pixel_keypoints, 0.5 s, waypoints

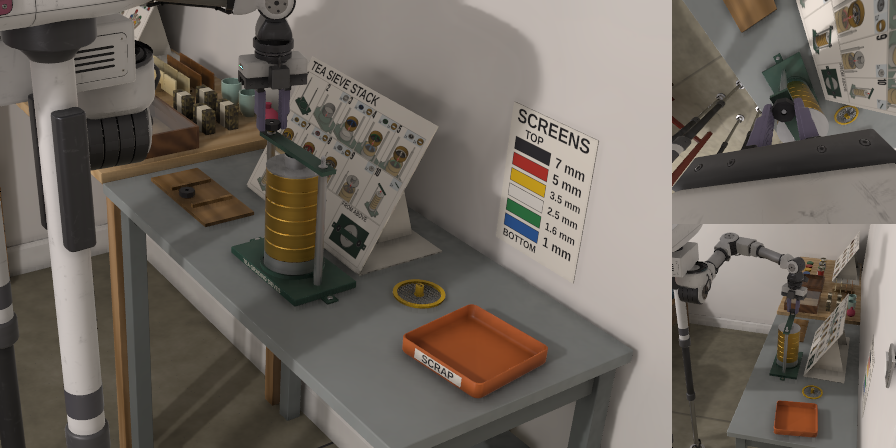R -113 -179 1862, -5 89 46, 93 -13 34, 29. Base. Camera 959, 5 -89 -46

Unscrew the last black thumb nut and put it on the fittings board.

R437251500431357490439338510 B500500500
